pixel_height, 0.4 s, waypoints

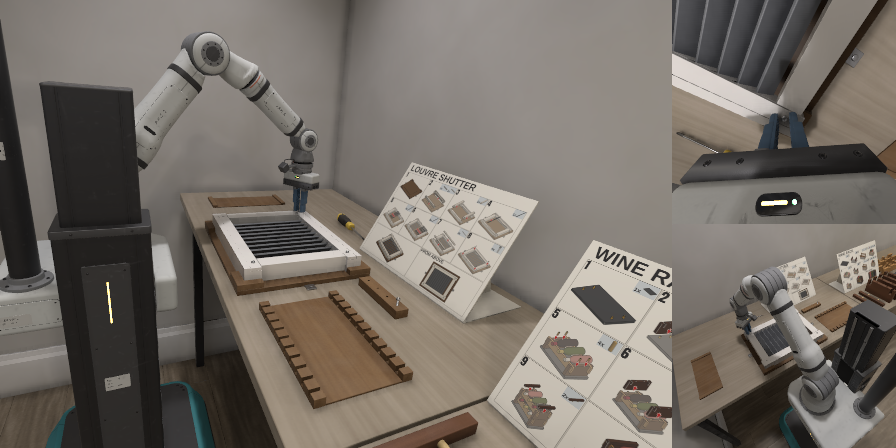R -86 376 1243, 0 100 0, -86 0 51, 15. Base. Camera 445, 3 32 95, 100 -9 0

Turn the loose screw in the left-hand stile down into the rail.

R299207069500408500500 B500500500
